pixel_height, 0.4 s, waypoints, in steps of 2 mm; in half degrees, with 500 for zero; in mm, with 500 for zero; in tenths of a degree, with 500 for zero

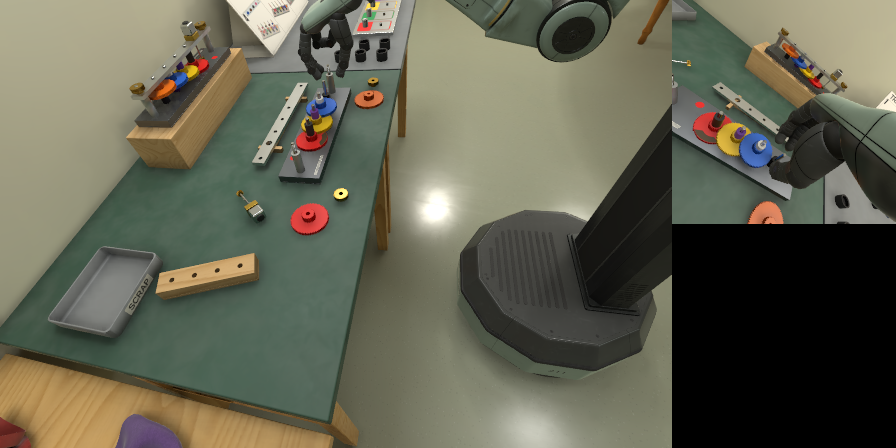R -71 369 723, -5 100 1, -97 -5 22, 29, tips 19 32 149, 31 80 150, 8 80 150, -14 49 80. Base. Camera 1310, -12 78 61, 99 15 0

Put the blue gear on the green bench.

R316083461499501500501t500500500i500500500m500500500r500500500 B500500499
